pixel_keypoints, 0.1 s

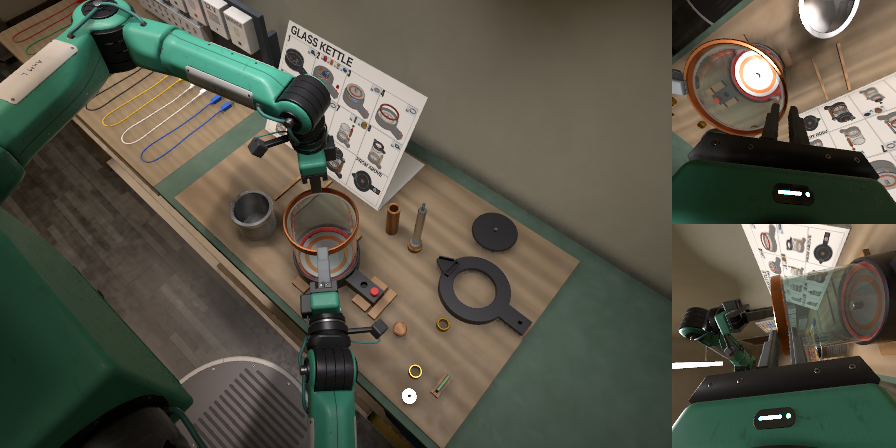R -24 63 813, -7 -85 52, 6 51 86, 15. L -41 -84 864, 5 52 85, -15 -84 52, 14. Base. Camera 916, -6 -51 -86

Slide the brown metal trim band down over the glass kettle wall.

R490639500486544508487551492 L481367473486419478488443474 B500500500
